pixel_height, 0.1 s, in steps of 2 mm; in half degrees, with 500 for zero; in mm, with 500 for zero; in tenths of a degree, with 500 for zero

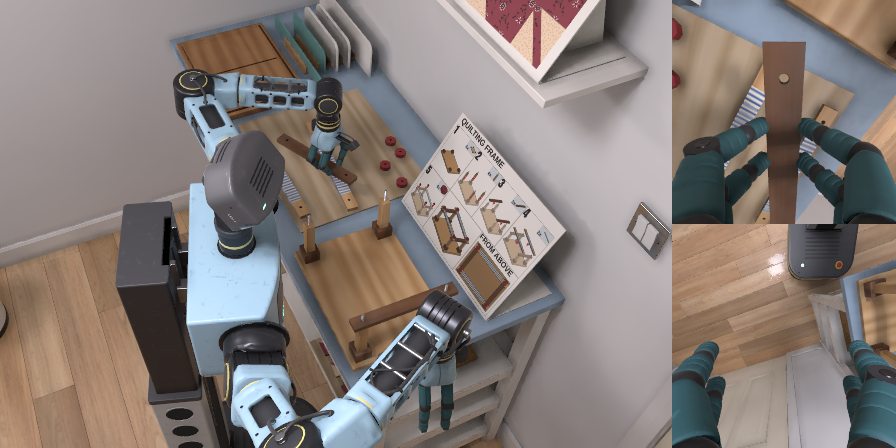R 173 1121 580, 0 100 0, -11 0 99, 112, tips 19 -66 131, 19 66 131, -19 66 131, -19 -66 131. L -2 1294 1296, 0 100 1, -64 1 -77, 23, tips 19 19 130, 19 -20 131, -19 -20 131, -19 19 131. Base. Camera 2259, 1 76 65, 100 -1 0

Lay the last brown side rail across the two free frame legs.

R426387569 L339164503499452500485t500470484i500546467m500546467r500455468 B500500500
